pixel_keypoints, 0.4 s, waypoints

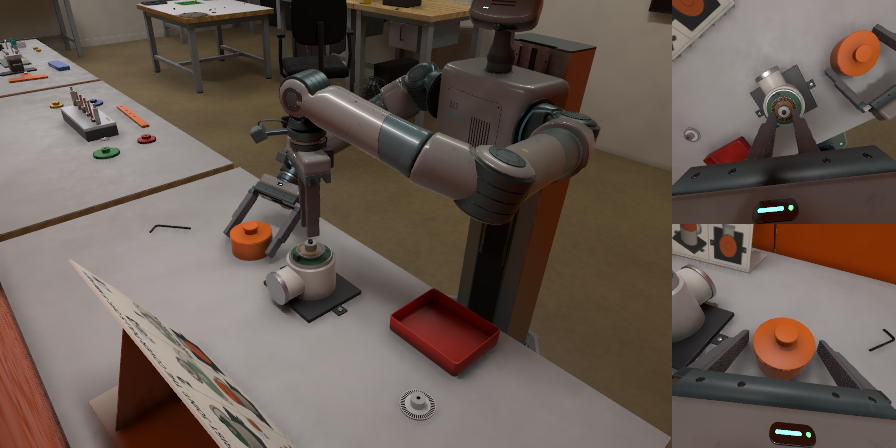R -203 40 1154, -51 82 -27, -79 -32 52, 128. L -51 2 960, 0 86 52, -32 -49 81, 30. Base. Camera 665, 0 -85 -52

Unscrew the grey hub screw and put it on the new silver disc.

R446434495443509494397481493 L470424506479497506467516508 B500500500
